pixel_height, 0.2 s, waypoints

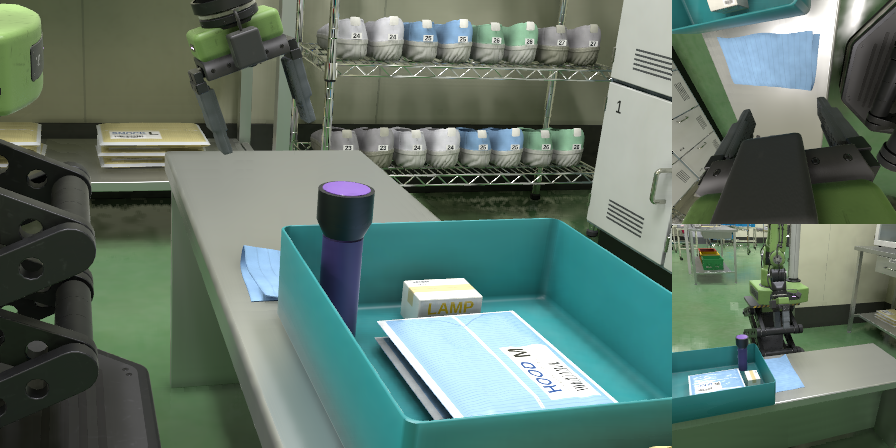R -65 224 971, 33 94 9, -88 34 -34, 90. Camera 400, 2 33 95, 100 -7 0

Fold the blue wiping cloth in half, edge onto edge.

done
